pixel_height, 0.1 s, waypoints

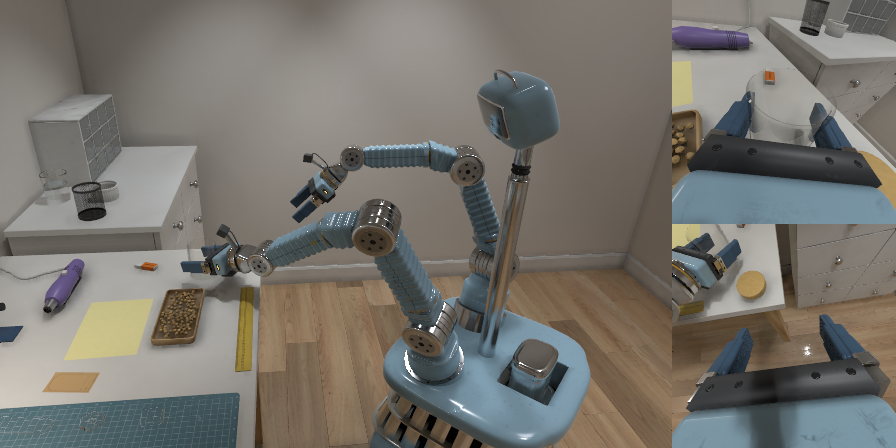R -104 620 1344, -71 70 -9, -13 -1 99, 94. L -364 692 1171, -90 25 37, 38 0 92, 78. Camera 738, 1 44 90, 100 -2 0

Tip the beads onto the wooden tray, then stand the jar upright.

R296208118500500500500 L196258046499501499490
